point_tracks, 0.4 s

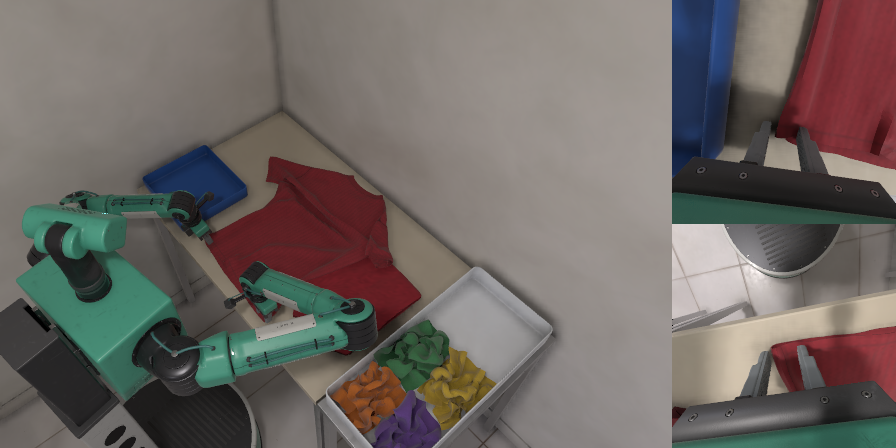R -222 277 1706, 0 61 79, -64 -61 47, 35. L -445 45 1899, 16 50 85, 64 60 -47, 34. Base. Camera 1543, 0 -61 -79
0: (258.5, 293.0, 1.611)
1: (268.1, 319.1, 1.693)
2: (257.9, 307.0, 1.719)
10: (191.7, 218.4, 1.797)
11: (209.3, 240.9, 1.886)
12: (201.0, 231.3, 1.912)
base: (0.000, 0.000, 0.000)

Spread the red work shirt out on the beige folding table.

0: (258.8, 294.4, 1.617)
1: (268.3, 320.4, 1.699)
2: (258.1, 308.3, 1.725)
10: (191.8, 218.5, 1.797)
11: (209.4, 240.9, 1.887)
12: (201.0, 231.3, 1.912)
